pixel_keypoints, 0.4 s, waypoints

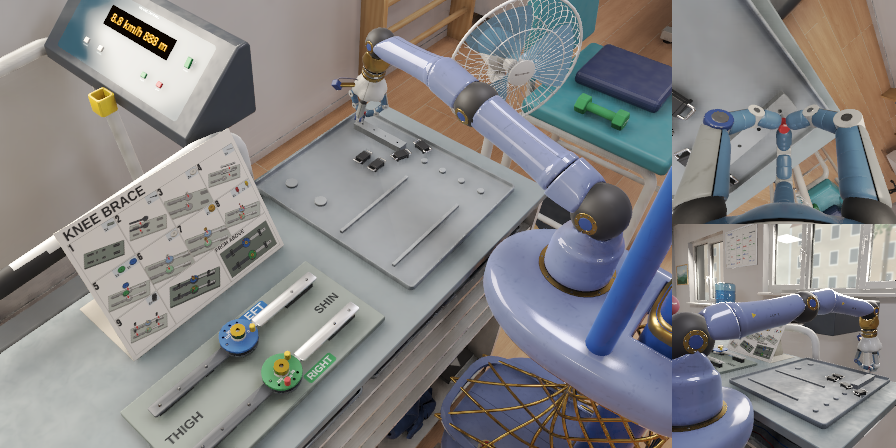R 74 -295 1799, -14 57 81, 37 -73 57, 8, tips 0 -12 132, 10 5 131, -10 6 132. Base. Camera 1138, 1 -69 -72

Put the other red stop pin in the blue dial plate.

R534285496525337498528331495t500504498i495498496m506496496
